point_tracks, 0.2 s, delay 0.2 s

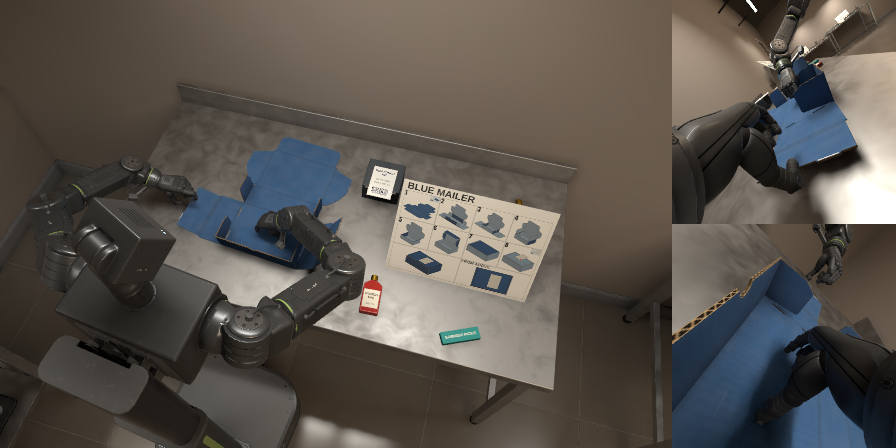R -209 36 1633, -2 48 88, -88 -42 21, 58, tips 12 -11 103, 14 83 105, 5 36 62, -8 34 55, -18 33 50. L -464 -68 1649, 41 58 71, -90 14 41, 26, tips 15 -12 91, 13 -65 92, 6 -37 62, -8 -34 55, -18 -33 50. Base. Camera 1444, 0 -50 -87
0: (264.5, 215.7, 1.528)
1: (279.1, 239.9, 1.625)
2: (257.7, 229.3, 1.641)
3: (0.012, -0.011, 0.103)
4: (0.014, 0.083, 0.105)
5: (0.005, 0.036, 0.062)
6: (-0.008, 0.034, 0.055)
7: (-0.018, 0.033, 0.050)
10: (163.8, 177.3, 1.565)
11: (182.5, 202.6, 1.659)
12: (193.9, 200.3, 1.640)
13: (0.015, -0.012, 0.091)
14: (0.013, -0.065, 0.092)
15: (0.006, -0.037, 0.062)
16: (-0.008, -0.034, 0.055)
17: (-0.018, -0.033, 0.050)
base: (0.000, 0.000, 0.000)

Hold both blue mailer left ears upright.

0: (263.9, 218.7, 1.540)
1: (277.1, 242.0, 1.636)
2: (260.0, 233.9, 1.651)
3: (0.015, -0.003, 0.105)
4: (0.017, 0.076, 0.107)
7: (-0.018, 0.033, 0.049)
10: (180.6, 166.3, 1.518)
11: (191.6, 189.3, 1.624)
12: (204.9, 189.2, 1.613)
13: (0.014, -0.013, 0.091)
14: (0.013, -0.066, 0.092)
15: (0.006, -0.036, 0.062)
17: (-0.018, -0.033, 0.049)
